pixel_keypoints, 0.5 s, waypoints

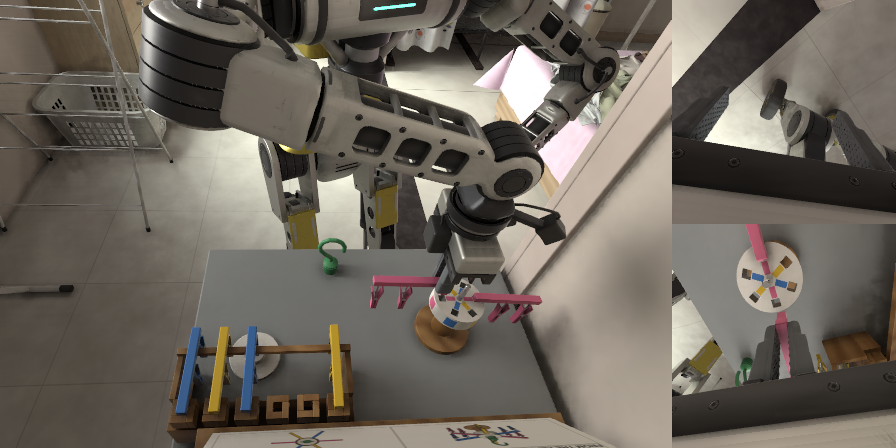R 148 76 542, -7 66 75, 2 75 -66, 11. L 319 38 1023, -7 66 74, -76 45 -48, 110. Base. Camera 1405, 7 -66 -74

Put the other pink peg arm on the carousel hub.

R634508541604581528608599542 B500500500
